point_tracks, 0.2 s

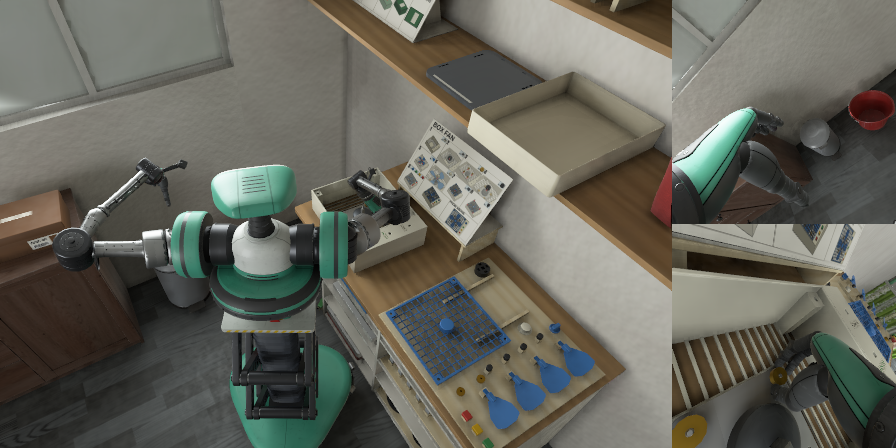R 184 -16 1977, 0 67 74, 88 35 -31, 22, tips 15 29 124, 25 67 125, 5 65 124, -10 40 62, -21 40 56. L -609 -112 1686, 0 67 74, 42 68 -61, 96, tips 15 12 123, 21 -106 124, 4 -106 125, -13 -107 122, -28 -104 102. Base. Camera 2271, -1 -67 -74
0: (381.2, 198.9, 1.887)
1: (374.5, 217.5, 1.983)
2: (383.7, 221.0, 1.970)
3: (0.015, 0.029, 0.124)
4: (0.025, 0.067, 0.125)
5: (0.005, 0.065, 0.124)
6: (-0.010, 0.040, 0.062)
7: (-0.021, 0.040, 0.056)
10: (154.3, 166.0, 1.597)
11: (167.2, 202.1, 1.651)
12: (160.9, 181.3, 1.722)
13: (0.015, 0.012, 0.123)
14: (0.021, -0.106, 0.124)
15: (0.004, -0.106, 0.125)
16: (-0.013, -0.107, 0.122)
17: (-0.028, -0.104, 0.102)
base: (0.000, 0.000, 0.000)

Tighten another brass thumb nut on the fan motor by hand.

0: (381.5, 198.9, 1.886)
1: (373.8, 219.1, 1.976)
2: (384.9, 219.0, 1.976)
3: (0.014, 0.027, 0.123)
4: (0.025, 0.070, 0.125)
5: (0.005, 0.069, 0.124)
7: (-0.021, 0.040, 0.057)
10: (154.4, 165.9, 1.596)
11: (167.3, 202.1, 1.650)
12: (160.9, 181.3, 1.721)
